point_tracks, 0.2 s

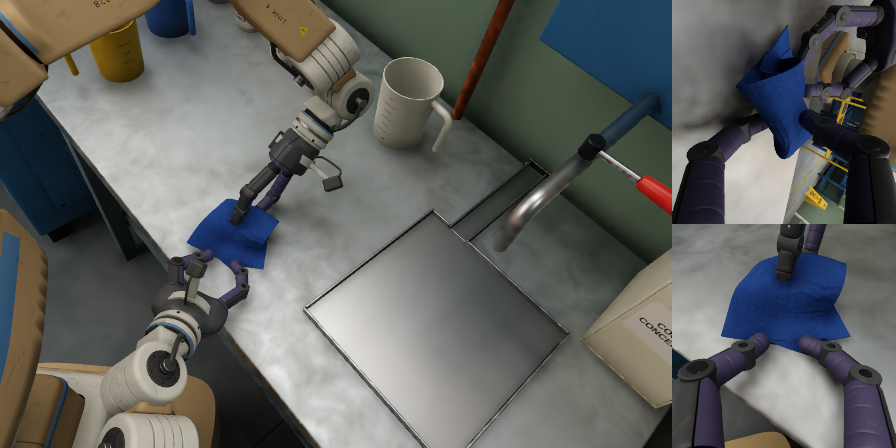R -168 56 746, 14 -47 87, 93 37 4, 25, tips 0 -21 146, 0 21 146. L -136 -12 770, -63 76 16, -23 2 -97, 23, tips 0 21 146, 0 -19 146. Camera 1490, 12 -53 -84
0: (186.7, 312.9, 0.641)
1: (204.7, 256.0, 0.745)
2: (233.8, 267.2, 0.747)
3: (0.000, -0.021, 0.146)
4: (0.000, 0.021, 0.146)
10: (293.4, 152.4, 0.751)
11: (238.3, 215.0, 0.749)
12: (250.0, 215.0, 0.791)
13: (0.000, 0.021, 0.146)
14: (0.000, -0.019, 0.146)

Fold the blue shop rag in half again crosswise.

0: (186.7, 313.1, 0.642)
1: (209.6, 258.4, 0.747)
2: (228.7, 265.8, 0.748)
3: (0.000, -0.013, 0.144)
4: (0.000, 0.009, 0.143)
10: (295.3, 149.5, 0.751)
11: (239.3, 212.3, 0.747)
12: (253.5, 212.2, 0.797)
13: (0.000, 0.025, 0.146)
14: (0.000, -0.024, 0.147)
